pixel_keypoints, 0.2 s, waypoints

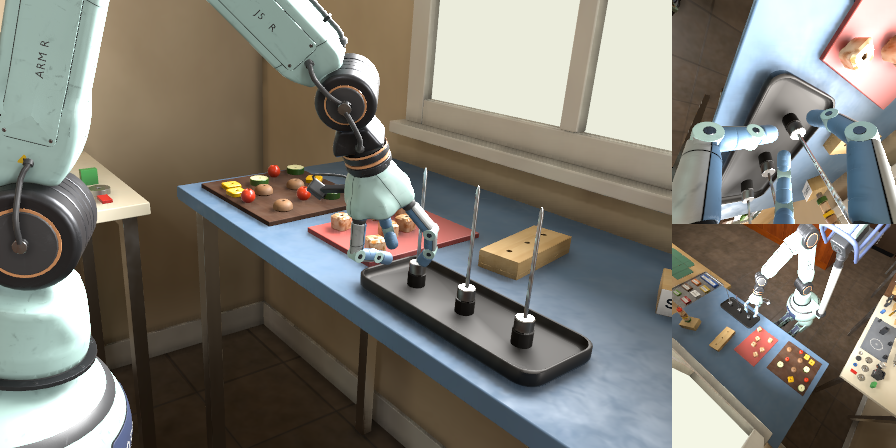R 85 44 871, 28 80 54, 77 -52 37, 45, tips 0 -16 133, 33 19 147, -32 19 147. Base. Camera 405, 3 -94 -35

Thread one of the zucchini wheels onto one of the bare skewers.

R509422532516543531547509528t500500500i499500500m500500500 B500499500
